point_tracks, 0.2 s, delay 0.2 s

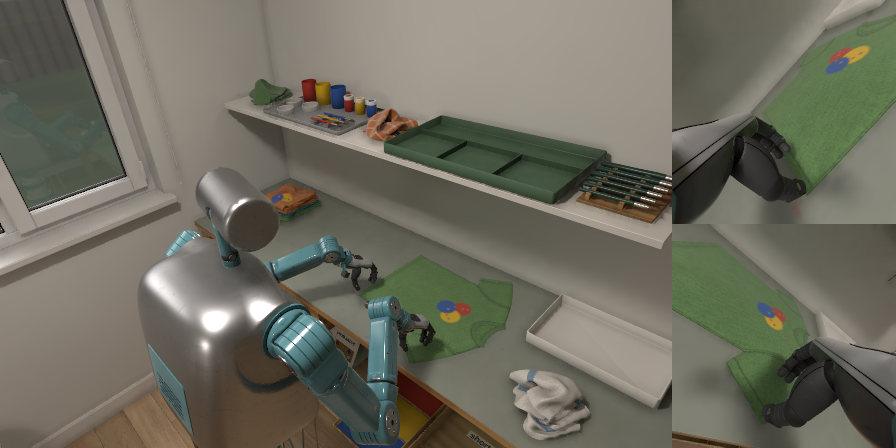R 233 352 1348, 9 85 53, 90 -30 32, 44, tips 15 16 124, 21 74 125, 4 75 125. L 102 208 1604, 14 83 54, -84 39 -38, 45, tips 15 -16 125, 21 -76 126, 4 -77 126. Base. Camera 1875, -9 -85 -52
0: (413.9, 312.2, 1.285)
1: (404.7, 346.7, 1.338)
2: (423.1, 338.3, 1.358)
3: (0.015, 0.016, 0.124)
4: (0.021, 0.074, 0.125)
5: (0.004, 0.075, 0.125)
10: (360.2, 255.2, 1.538)
11: (356.4, 286.4, 1.591)
12: (371.5, 278.1, 1.616)
13: (0.015, -0.016, 0.125)
14: (0.021, -0.076, 0.126)
15: (0.004, -0.077, 0.126)
base: (0.000, 0.000, 0.000)

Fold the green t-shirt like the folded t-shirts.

0: (414.2, 313.9, 1.287)
1: (405.5, 347.8, 1.341)
2: (422.7, 340.3, 1.360)
3: (0.015, 0.019, 0.124)
4: (0.022, 0.074, 0.125)
5: (0.004, 0.074, 0.125)
10: (361.0, 256.6, 1.541)
11: (357.7, 287.3, 1.594)
12: (371.3, 279.9, 1.617)
13: (0.015, -0.019, 0.125)
14: (0.021, -0.074, 0.125)
15: (0.004, -0.074, 0.125)
